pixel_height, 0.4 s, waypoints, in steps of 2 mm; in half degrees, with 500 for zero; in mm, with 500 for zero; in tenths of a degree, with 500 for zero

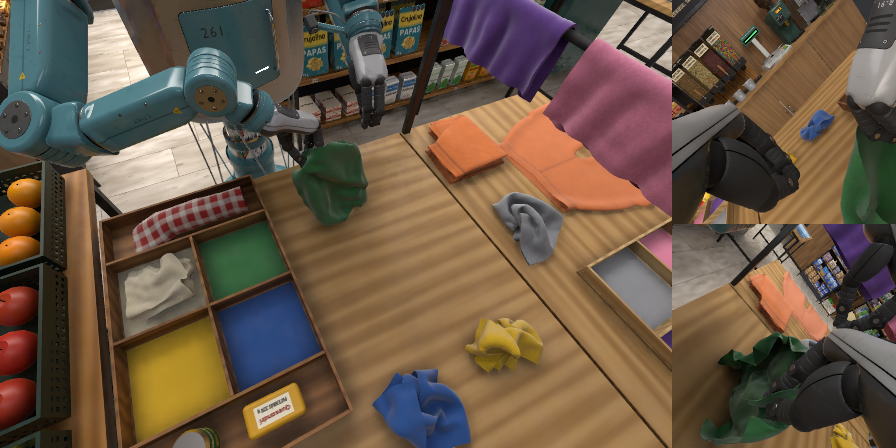R -42 439 420, 15 98 -11, 91 -10 39, 0, tips 15 42 124, 23 50 125, 3 47 124. L 70 371 464, 8 96 -28, -25 29 92, 0, tips 14 -46 122, 19 -53 124, 4 -52 123. Base. Camera 1379, 3 85 53, 100 -4 0

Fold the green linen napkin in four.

R304159472501501500501t504526487i495483492m502493496 L364119504499501500500t501503503i502501501m500501502 B500500500
